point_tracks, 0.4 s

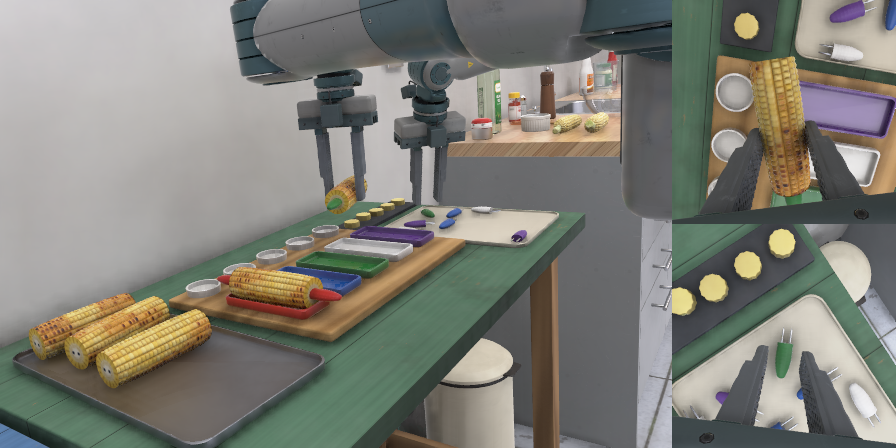R 185 -57 1234, 4 87 48, 97 -15 20, 34. L 16 -54 1074, 10 96 25, 95 -2 -30, 44. Base. Camera 321, -10 -96 -25
0: (428.2, 139.2, 1.176)
1: (413.7, 197.0, 1.229)
2: (438.8, 193.1, 1.240)
10: (337.6, 124.1, 1.044)
11: (361.8, 191.9, 1.064)
12: (326.8, 193.2, 1.084)
base: (0.000, 0.000, 0.000)

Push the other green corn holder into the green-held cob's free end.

0: (429.5, 152.7, 1.182)
1: (417.3, 209.2, 1.236)
2: (437.6, 206.0, 1.245)
10: (337.6, 123.7, 1.044)
11: (359.2, 191.7, 1.066)
12: (329.5, 192.7, 1.082)
